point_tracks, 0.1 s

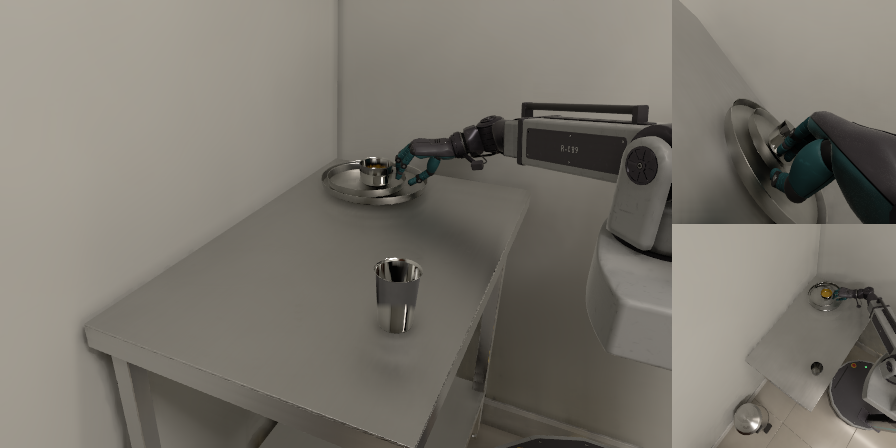R 175 -116 1357, -48 68 55, -87 -45 -21, 21, tips 15 30 121, 21 67 123, 4 65 123, -13 65 119, -27 63 108. Camera 519, 0 -90 -44
0: (433.1, 139.6, 1.291)
1: (411.9, 180.3, 1.361)
2: (398.2, 172.7, 1.352)
3: (0.015, 0.030, 0.121)
4: (0.021, 0.067, 0.123)
5: (0.004, 0.065, 0.123)
6: (-0.013, 0.065, 0.119)
7: (-0.027, 0.063, 0.108)

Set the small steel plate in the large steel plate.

0: (435.7, 130.6, 1.280)
1: (414.1, 172.1, 1.350)
2: (400.3, 164.4, 1.342)
3: (0.015, 0.030, 0.122)
4: (0.021, 0.065, 0.123)
5: (0.004, 0.066, 0.123)
6: (-0.013, 0.066, 0.119)
7: (-0.027, 0.066, 0.108)
